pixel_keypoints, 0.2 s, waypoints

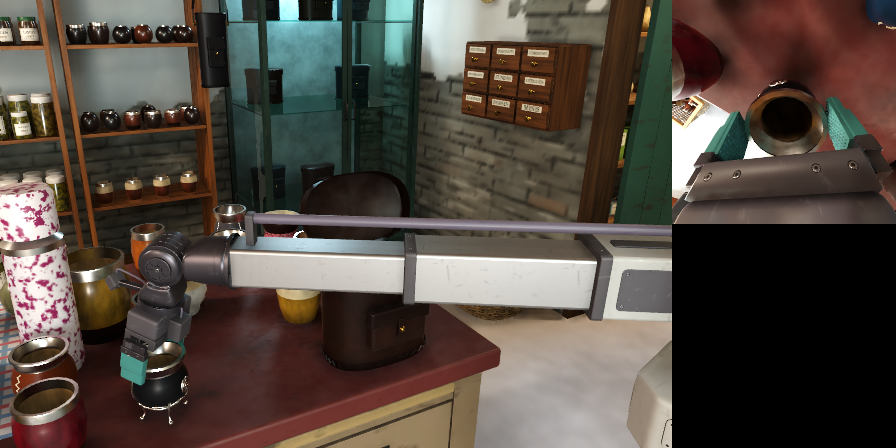R -295 213 895, -24 88 40, 31 -32 89, 94. Base. Camera 616, 0 -94 -34

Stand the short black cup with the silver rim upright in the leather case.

R328602500298723502338669497 B500500500
